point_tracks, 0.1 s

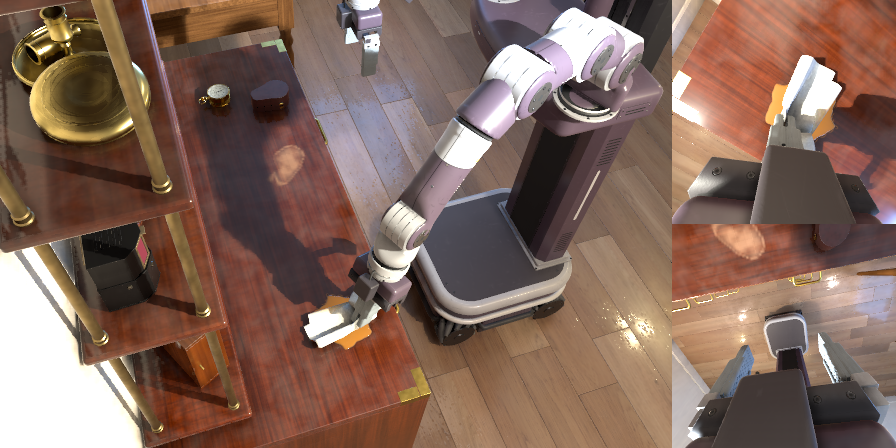R 48 -344 1313, -1 58 81, -31 -77 55, 94. L 47 166 1168, -28 73 62, -66 -61 42, 4. Camera 1926, 1 -59 -81
0: (361.2, 0.7, 1.215)
1: (368.3, 70.3, 1.281)
2: (349.8, 34.6, 1.344)
10: (383.3, 269.3, 1.093)
11: (356.8, 311.1, 1.173)
12: (365.8, 320.0, 1.163)

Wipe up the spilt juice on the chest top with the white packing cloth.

0: (361.3, 0.5, 1.216)
1: (368.3, 70.1, 1.281)
2: (349.8, 34.5, 1.345)
10: (383.7, 271.0, 1.097)
11: (357.8, 313.2, 1.175)
12: (365.7, 321.1, 1.166)
